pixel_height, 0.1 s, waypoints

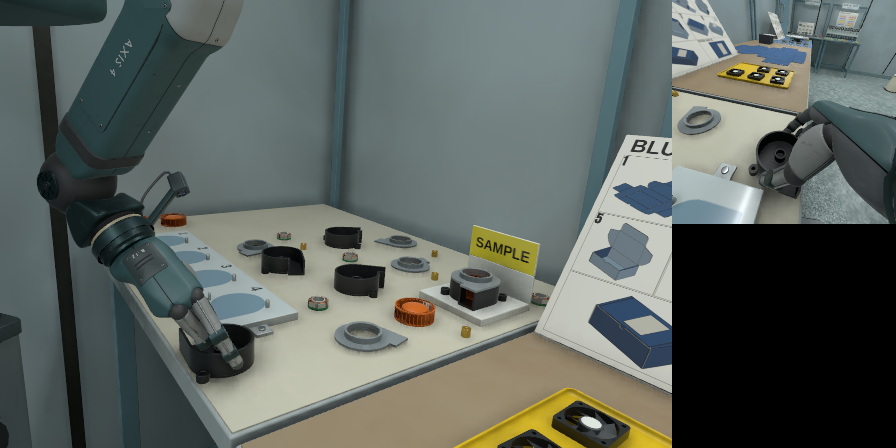R -111 260 482, 50 83 26, 46 0 -89, 45, tips 15 5 125, 15 86 125, 6 45 63. Base. Camera 286, 1 24 97, 100 -5 0

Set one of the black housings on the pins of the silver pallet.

R220312057501500499485t501522498i501479498m500500500 B500500500
